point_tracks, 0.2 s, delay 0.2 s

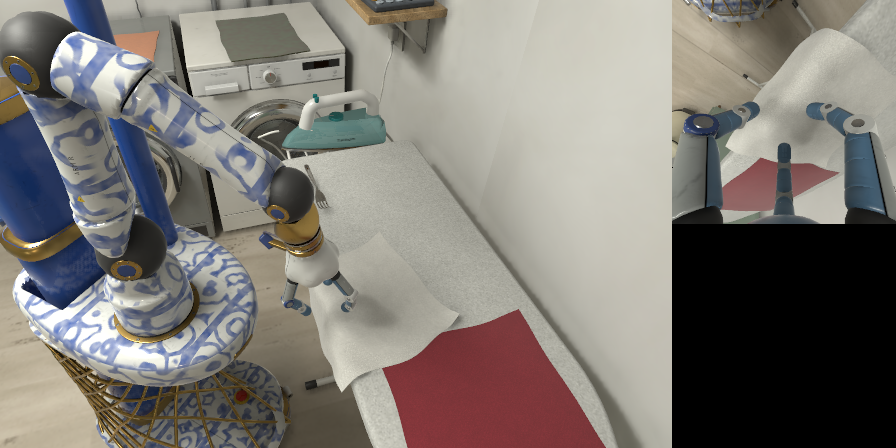R -17 127 803, 20 66 72, 86 -47 19, 61, tips 0 -40 147, 32 19 147, -33 20 147. Camera 1578, 0 -73 -69
0: (308.9, 253.7, 0.716)
1: (304.9, 307.8, 0.795)
2: (345.3, 284.6, 0.811)
3: (0.000, -0.040, 0.147)
4: (0.032, 0.019, 0.147)
5: (-0.033, 0.020, 0.147)

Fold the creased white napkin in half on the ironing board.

0: (280.5, 288.1, 0.671)
1: (297.7, 336.7, 0.759)
2: (343.5, 303.7, 0.752)
3: (0.000, -0.045, 0.147)
4: (0.039, 0.023, 0.147)
5: (-0.039, 0.023, 0.146)
